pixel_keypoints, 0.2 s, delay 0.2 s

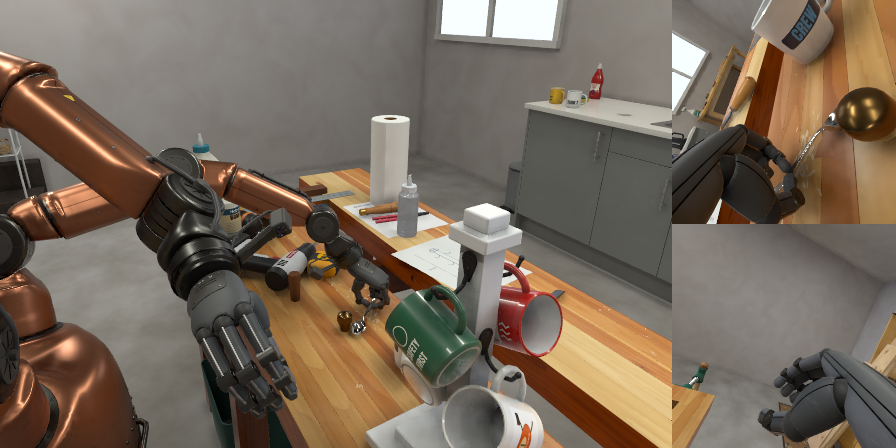R -42 128 408, 57 82 -8, 2 -11 -99, 26, tips 13 20 104, 17 59 105, 3 58 105, -10 59 102. L 79 180 1091, 6 87 49, -95 -10 30, 0, tips 14 -28 90, 16 -44 91, 5 -37 56, -8 -34 50. Camera 597, -1 -92 -39

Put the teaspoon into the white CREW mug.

R366552500449729495444744506t500500500i500501500m500500500r500500500 L538550484537609501549613497t501496499i501503498m500500499r500500499
